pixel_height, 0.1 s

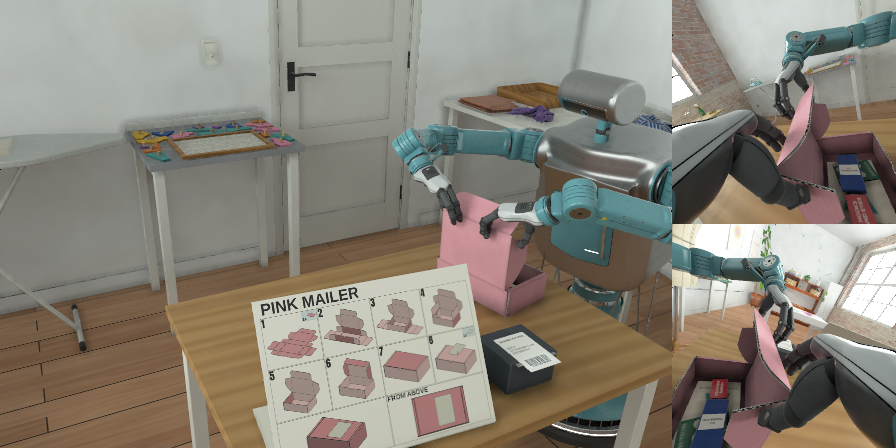R 301 596 1405, 40 90 -17, 11 -23 -97, 64, tips 14 6 124, 21 85 125, 4 86 125. L 400 596 1277, -7 90 42, 91 23 -34, 65, tips 14 -5 124, 21 -85 125, 5 -85 125. Base. Camera 801, 1 41 91, 100 -1 0

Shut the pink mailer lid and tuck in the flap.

R456214203490497504498t501501500i500500500m500499500 L508235203499503510497t501498500i500500499m500500500 B500500500
